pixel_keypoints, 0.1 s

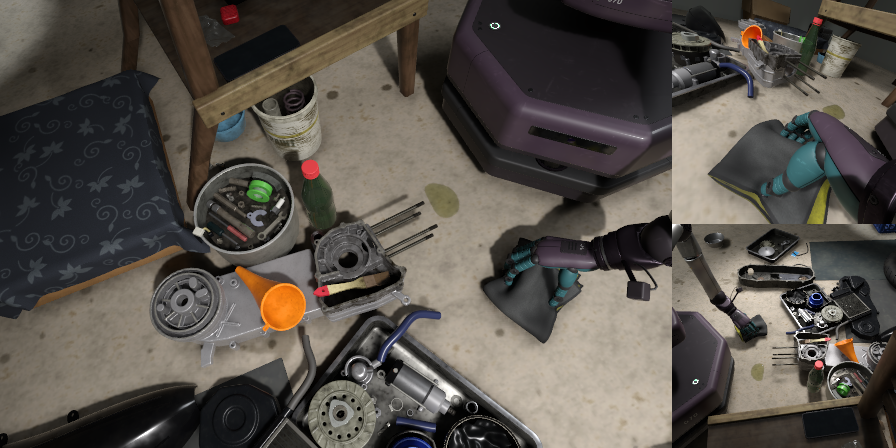R 369 121 811, -21 66 72, -88 -45 16, 74, tips 17 -5 125, 21 83 125, 4 83 125, -12 83 121, -28 83 109. Camera 840, -9 -43 -90

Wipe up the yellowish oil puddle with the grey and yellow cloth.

R728537504707607508673581502t499525500i500492499m500499499r500498500l500501500
